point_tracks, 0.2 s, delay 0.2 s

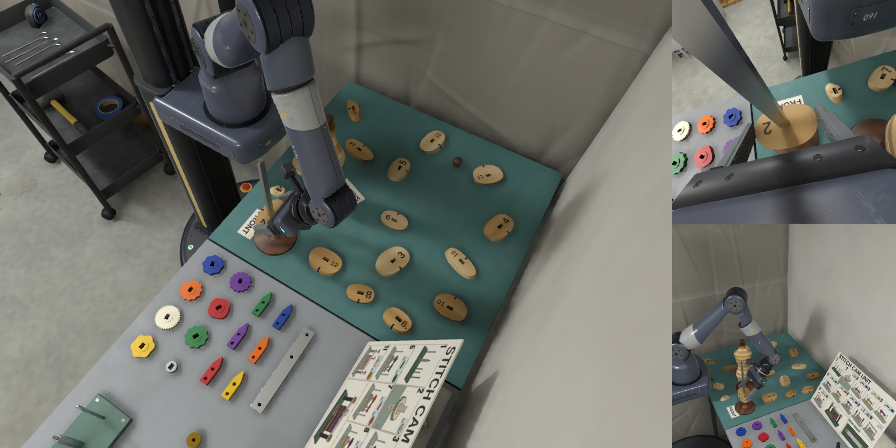R -141 -23 1051, -61 6 79, 52 -72 45, 85. Base. Camera 986, 1 -53 -85
0: (301.0, 208.0, 0.956)
1: (256.9, 229.9, 1.027)
2: (284.6, 195.8, 1.074)
base: (0.000, 0.000, 0.000)

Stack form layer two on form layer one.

0: (300.9, 209.0, 0.960)
1: (255.0, 233.1, 1.028)
2: (286.3, 194.5, 1.082)
